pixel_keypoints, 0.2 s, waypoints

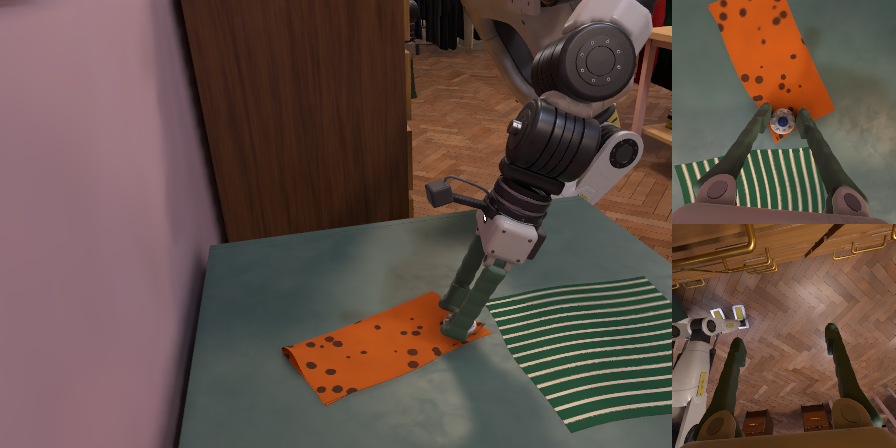R 241 -453 1855, 11 88 45, -13 -44 89, 124. L 153 116 702, -31 82 47, 13 -46 88, 40. Camera 1337, -8 -89 -45

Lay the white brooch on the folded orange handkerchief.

R568246500575307500564293500 L660525501617619498620658503
